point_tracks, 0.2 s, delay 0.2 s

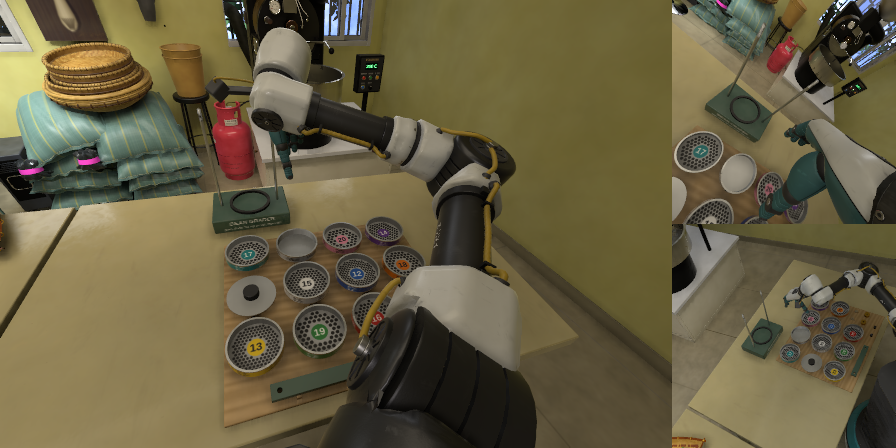R -108 -134 609, 4 79 62, -25 -59 77, 96, tips 15 -12 123, 21 106 124, 4 106 125, -13 107 122, -28 104 102. Base. Head -62 38. Camera 588, 6 -76 -65
0: (274.8, 101.1, 0.535)
1: (288.0, 172.4, 0.564)
2: (281.7, 149.5, 0.653)
3: (0.015, -0.012, 0.123)
4: (0.021, 0.106, 0.124)
5: (0.004, 0.106, 0.125)
6: (-0.013, 0.107, 0.122)
7: (-0.028, 0.104, 0.102)
base: (0.000, 0.000, 0.000)
head: (-1.078, 0.671)

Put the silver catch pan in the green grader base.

0: (282.2, 139.6, 0.592)
1: (283.8, 202.7, 0.627)
2: (291.9, 174.9, 0.714)
base: (0.000, 0.000, 0.001)
head: (-1.076, 0.670)
